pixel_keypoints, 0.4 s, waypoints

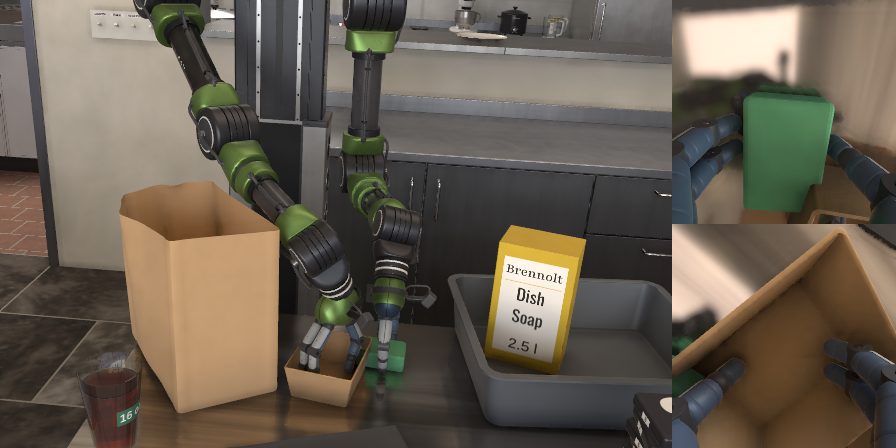R -9 257 1254, -12 98 16, -73 2 -69, 67, tips 0 -43 145, 12 42 146, -12 41 147. L 91 238 1328, -5 93 36, -15 35 -93, 69, tips 0 43 145, 12 -45 147, -12 -42 147. Camera 722, 5 -93 -36

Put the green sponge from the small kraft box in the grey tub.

R502618500512708501475720499t500500500i500500500m500501500 L552602500545702506549673494t500491500i500510500m500509500
